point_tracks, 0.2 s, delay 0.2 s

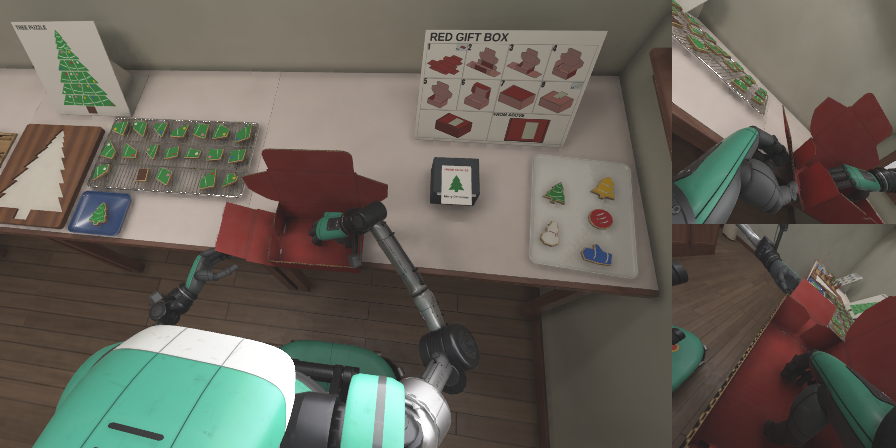R -8 53 1009, 11 36 93, -98 -12 17, 64, tips 15 6 124, 21 85 125, 4 85 125, -13 87 122, -27 89 109. L -280 96 989, 98 -21 3, 21 90 -39, 30, tips 15 -25 124, 21 -69 125, 4 -70 125, -13 -70 122, -27 -72 109. Base. Camera 1764, -12 -37 -92
0: (326.3, 227.0, 0.898)
1: (347.1, 244.2, 1.002)
2: (317.5, 240.3, 1.016)
3: (0.015, 0.006, 0.124)
4: (0.021, 0.085, 0.125)
5: (0.004, 0.085, 0.125)
6: (-0.013, 0.087, 0.122)
7: (-0.027, 0.089, 0.109)
10: (187.9, 268.1, 0.985)
11: (232.6, 267.2, 0.979)
12: (230.8, 250.1, 0.999)
13: (0.015, -0.025, 0.124)
14: (0.021, -0.069, 0.125)
15: (0.004, -0.070, 0.125)
16: (-0.013, -0.070, 0.122)
17: (-0.027, -0.072, 0.109)
base: (0.000, 0.000, 0.000)

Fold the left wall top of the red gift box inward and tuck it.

0: (328.0, 229.2, 0.911)
1: (347.8, 246.3, 1.015)
2: (319.3, 242.4, 1.028)
3: (0.015, 0.009, 0.124)
4: (0.021, 0.085, 0.126)
7: (-0.027, 0.090, 0.109)
10: (189.3, 258.6, 0.973)
11: (235.0, 262.4, 0.973)
12: (233.6, 244.0, 0.981)
14: (0.021, -0.070, 0.125)
